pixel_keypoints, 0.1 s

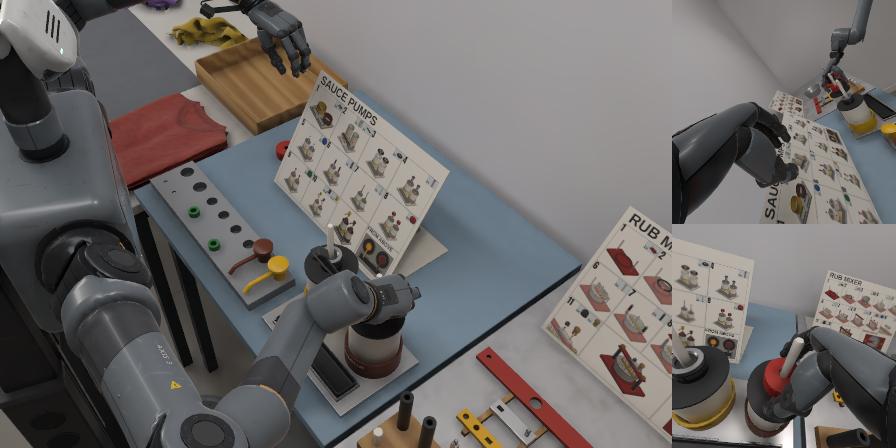R 72 138 1129, -13 37 92, 93 -27 25, 70, tips 17 3 124, 28 90 124, 6 90 124, -13 41 66. L -95 -321 1331, 29 80 52, -71 -19 68, 34, tips 16 -21 124, 26 -72 125, 6 -72 125, -13 -40 66. Base. Camera 1967, 0 -68 -74

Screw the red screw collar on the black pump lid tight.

R559585501517633495562600504t500500500i500500500m500500500r500500499 L433182500t500501500i500499500m500500500r500500500 B500500500
